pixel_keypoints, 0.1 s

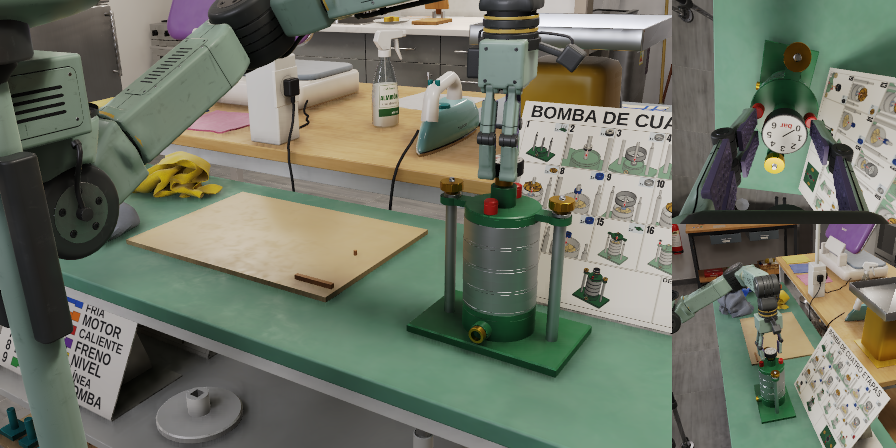R 209 -81 886, 4 93 36, 44 -34 83, 56. Base. Camera 495, -4 -93 -36

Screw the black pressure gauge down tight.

R671255500676414496658389504
